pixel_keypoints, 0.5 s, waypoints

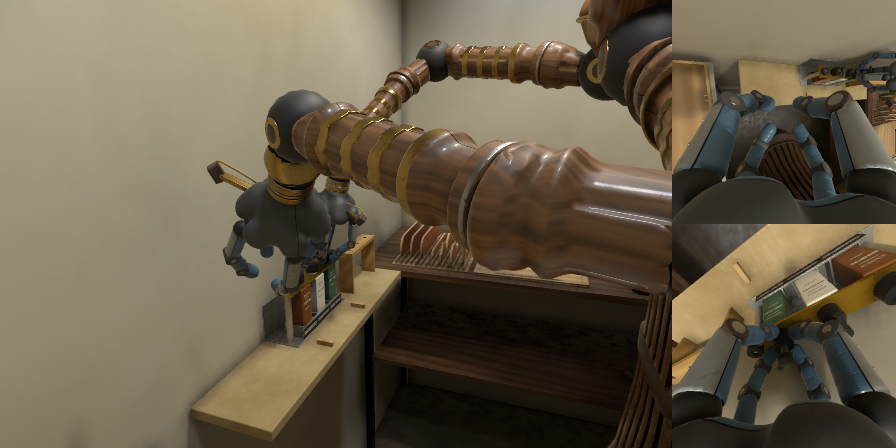R -32 79 1215, -18 92 36, -97 -22 7, 28, tips 0 -24 179, 22 0 178, 1 24 178, -25 1 178. L -100 66 734, -22 62 75, -35 -77 53, 43, tips 0 31 179, 31 0 179, 0 -31 179, -31 0 179. Base. Camera 552, -4 -96 -27

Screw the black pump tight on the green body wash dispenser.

R495481500490548490484539509t500512494i484500491m497483491r516498492 L446489500431535502442587498t500500500i500500500m500500500r500500500
